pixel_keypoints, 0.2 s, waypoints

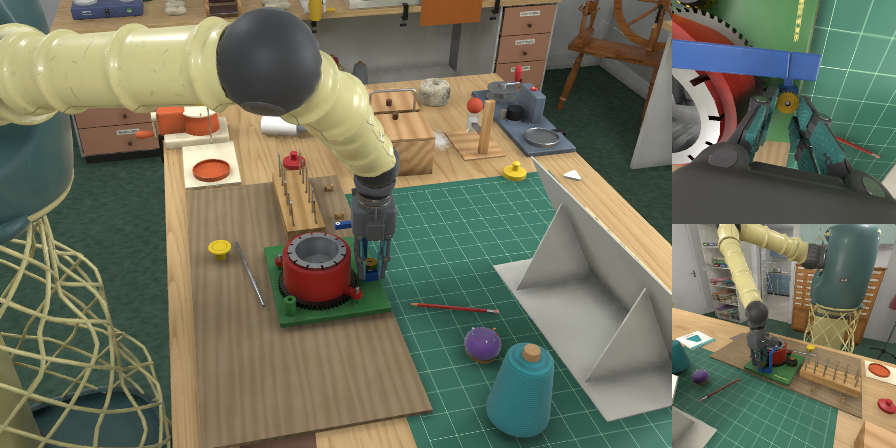R 69 79 1340, 0 81 59, 100 -2 4, 26. Base. Camera 919, 0 -81 -58

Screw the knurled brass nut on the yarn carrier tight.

R536484501523559501543558500 B500500500
